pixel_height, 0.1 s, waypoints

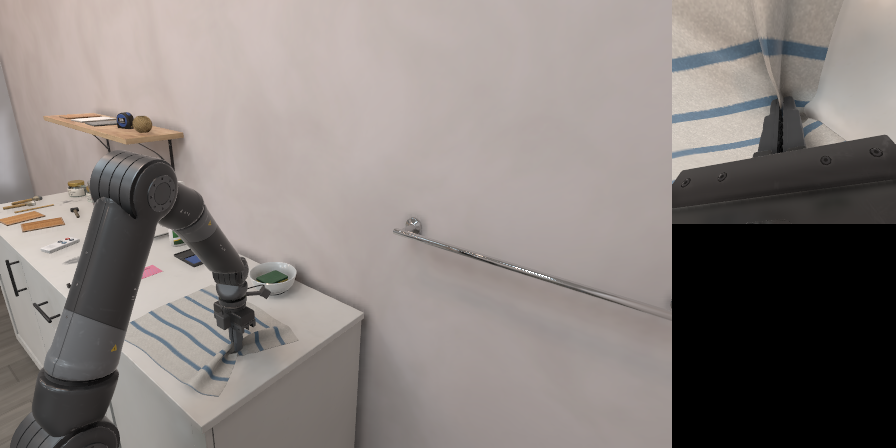R -246 703 901, 1 100 0, 79 -1 -61, 2. Camera 721, 1 36 93, 100 -3 0

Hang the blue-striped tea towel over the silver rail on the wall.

R236326073500500500502
